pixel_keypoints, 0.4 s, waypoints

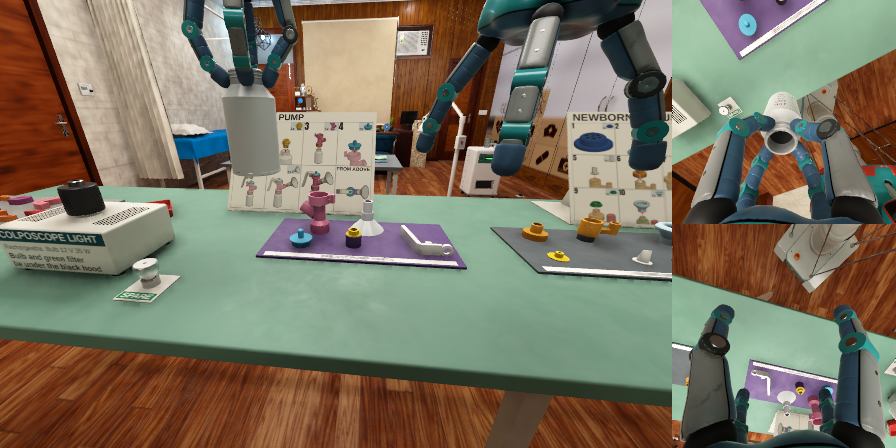R 145 -63 210, 0 92 39, -81 -23 53, 126, tips 0 -73 123, 72 0 123, 0 72 123, -72 0 123. L -90 -153 267, 0 92 39, 99 -7 15, 28, tips 0 18 123, 22 0 123, 0 -23 123, -19 0 123. Base. Head 36 23. Camera 258, 0 -92 -39

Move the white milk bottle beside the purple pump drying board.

R729112496808392496588374498t500500500m500500500 L392092497428275493395274502t501489495i479494489m506522489r511494495 B596499531 E499500
